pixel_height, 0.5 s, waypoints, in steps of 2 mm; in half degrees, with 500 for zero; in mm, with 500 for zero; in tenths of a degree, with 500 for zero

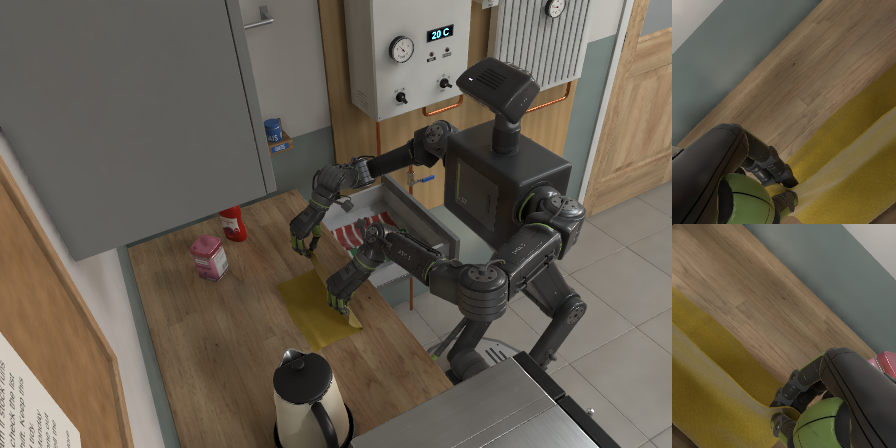R -167 989 1117, -1 100 -2, -82 -2 -56, 0, tips 16 46 121, 22 56 125, 4 54 124, -13 52 122, -28 54 109. L -71 989 911, -1 100 -1, 95 1 31, 0, tips 15 -45 122, 21 -56 125, 5 -54 124, -13 -51 122, -27 -52 109. Base. Camera 2002, -6 62 78, 100 9 0

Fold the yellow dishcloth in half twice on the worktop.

R302260495506499492500t502517491i498487494m500496498r500500500l500500500 L335312495502501491500t503480489i499514494m500506497r500500500l500500500 B500500500
